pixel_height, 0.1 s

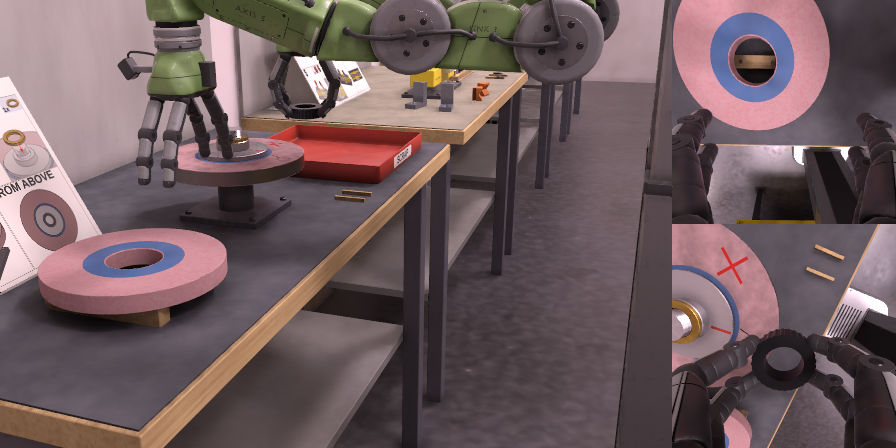R -56 244 1320, 0 100 0, 100 0 0, 41, tips 19 -28 146, 18 28 146, -18 28 146, -18 -28 146. L -204 258 1017, 0 100 0, 37 0 93, 126, tips 18 74 147, 18 -74 147, -18 -74 147, -18 74 147. Base. Camera 439, -1 33 95, 100 2 0

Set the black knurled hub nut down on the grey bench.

R313109192500519500485t499526490i502464485m502464484r502535485 L187161181500500500500 B500500500
